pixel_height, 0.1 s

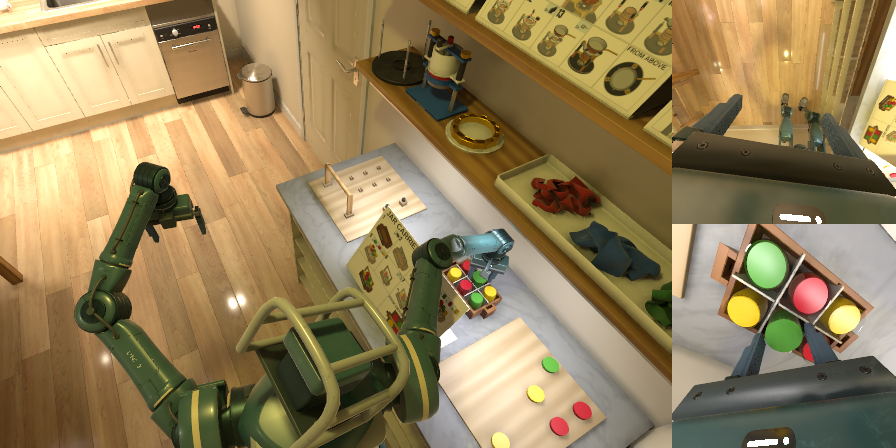R 514 1195 710, 0 100 0, -96 0 30, 56. L -404 857 634, 0 100 0, 97 0 23, 110. Base. Camera 1274, 1 79 62, 100 -1 0

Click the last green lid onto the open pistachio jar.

R480274089
